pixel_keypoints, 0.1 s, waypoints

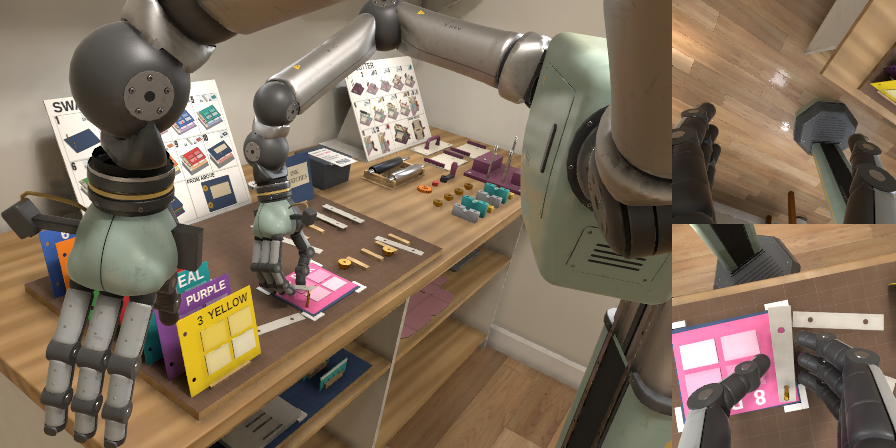R -80 101 1060, 17 98 14, -68 22 -70, 27, tips 0 -23 145, 23 21 147, 0 22 146, -23 21 147. L -170 112 507, -14 89 43, 16 -41 90, 126, tips 0 76 145, 23 -74 147, 0 -74 147, -23 -74 147. Base. Camera 610, 14 -89 -43

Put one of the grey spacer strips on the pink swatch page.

R441485500460580496446588505t500506500i500495500m500493500r500494500 L298509501333629501252788501 B500500500
